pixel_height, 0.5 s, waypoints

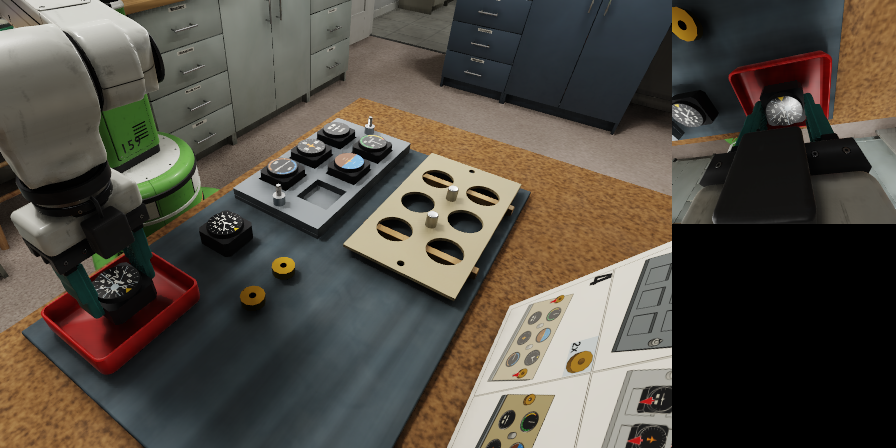R -226 362 303, 0 100 1, -55 1 -83, 53. Camera 421, 2 66 75, 100 -4 0

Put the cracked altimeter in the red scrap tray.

R119292045499500500494
